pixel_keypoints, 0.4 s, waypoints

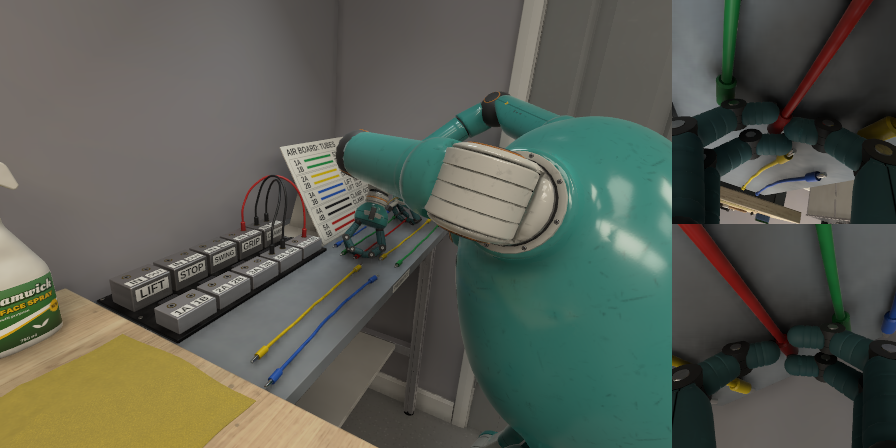R 243 -12 1296, 18 66 73, -62 -50 61, 4, tips 0 -12 129, 12 11 131, -12 8 128. L 61 88 993, -30 95 -9, 95 29 -9, 0, tips 0 9 129, 12 -11 130, -12 -1 125. Base. Camera 1262, 3 -94 -33

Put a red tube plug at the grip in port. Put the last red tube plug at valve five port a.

R567449490570488493568486488t500511494i500488493m500497500 L535475490526542490518539490t500492494i500513494m500498502 B500500500
